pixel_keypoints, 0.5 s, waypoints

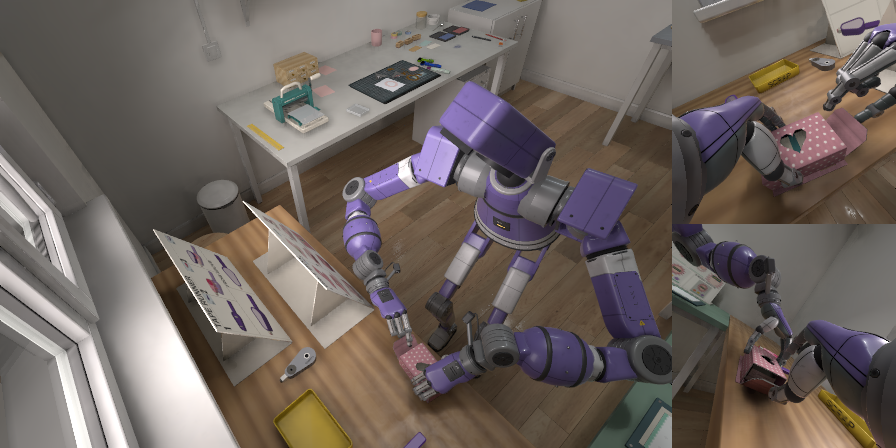R 182 303 986, 29 95 7, 18 2 -98, 33, tips 15 13 124, 15 80 125, 6 44 74, -10 41 66. L 238 384 936, -8 48 87, 87 -39 29, 71, tips 16 -2 124, 21 -89 125, 4 -89 125, -13 -89 122. Base. Camera 1001, -9 -68 -73

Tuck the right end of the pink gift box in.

R562614464572676457579683463t500500500i500500501m500499501r500500500 L608714501604712498579736503t501486500i500507500m500504500r500502500 B500500500
